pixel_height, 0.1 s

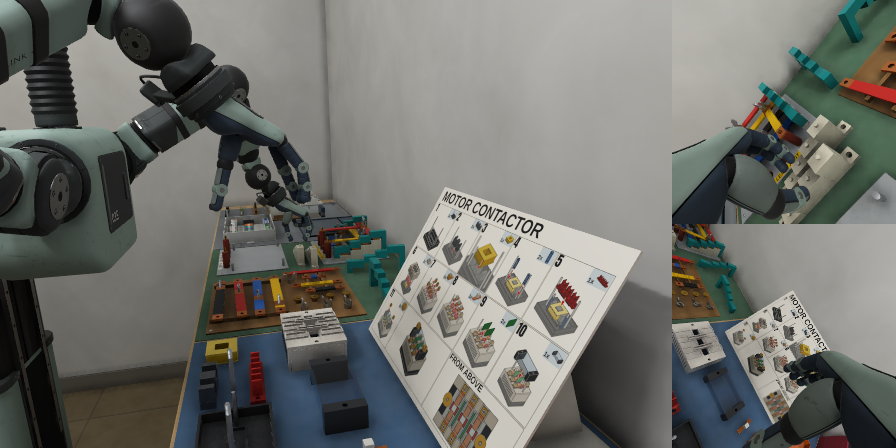R -95 91 527, -1 100 0, 89 0 46, 81, tips 13 -10 103, 18 89 104, 3 90 105, -11 90 102. L -120 328 1234, 0 100 0, -98 0 -20, 27, tips 13 -20 104, 20 -59 105, 5 -59 105, -8 -34 56. Base. Camera 394, -1 23 97, 100 4 0

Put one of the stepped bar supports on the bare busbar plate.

R257197304 L297244041500500500501t500501500i500500500m500500500r500500500 B500500500
